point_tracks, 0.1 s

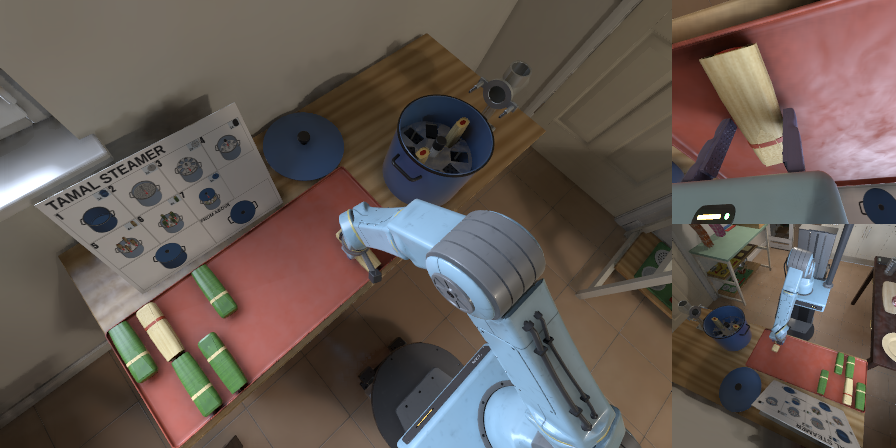R 43 80 842, -6 40 92, -75 59 -30, 57. Base. Camera 1655, 8 -37 -93
0: (356.4, 237.2, 0.732)
1: (361.7, 244.5, 0.854)
2: (340.2, 262.4, 0.831)
base: (0.000, 0.000, 0.000)

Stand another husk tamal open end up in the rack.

0: (362.8, 244.8, 0.728)
1: (362.8, 246.1, 0.853)
2: (341.2, 263.9, 0.830)
